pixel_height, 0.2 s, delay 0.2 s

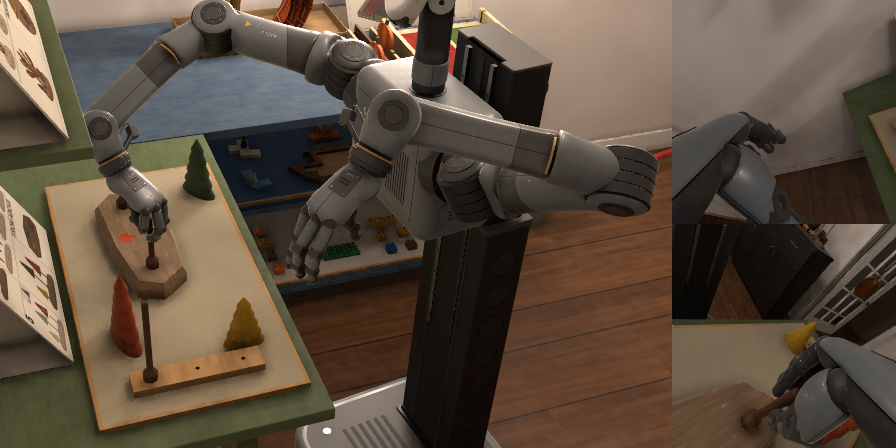R -304 1159 1524, 0 100 0, 82 0 -57, 12, tips 16 31 123, 25 61 125, 6 59 124, -13 42 57. L 31 880 1131, 0 100 0, 72 0 69, 96, tips 17 13 122, 29 -106 123, 6 -107 125, -18 -107 121. Camera 1297, 3 59 80, 100 -5 0

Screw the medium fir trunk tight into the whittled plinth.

R150229136501397501536t500483501i502518498m500519501r500498509 L326248417500500500500
